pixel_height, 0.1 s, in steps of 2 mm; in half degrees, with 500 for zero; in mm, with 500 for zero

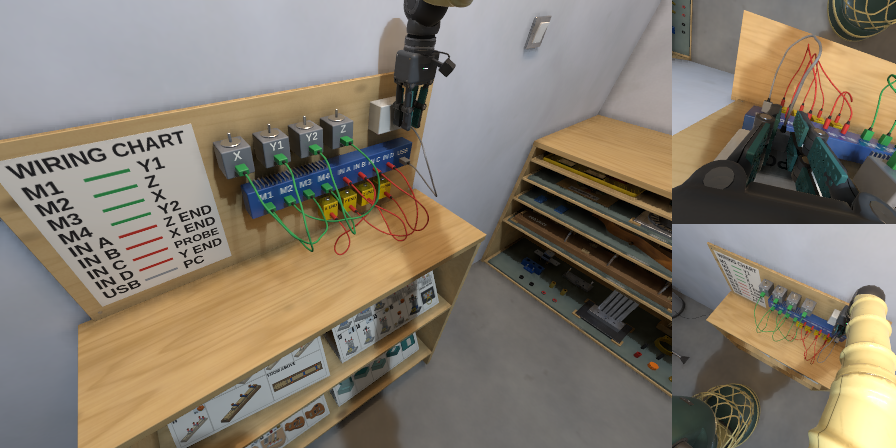R 176 274 727, 0 100 0, -84 0 -54, 19. Camera 1387, 0 64 77, 100 -1 0

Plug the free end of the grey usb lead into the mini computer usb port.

R407118557499500500540
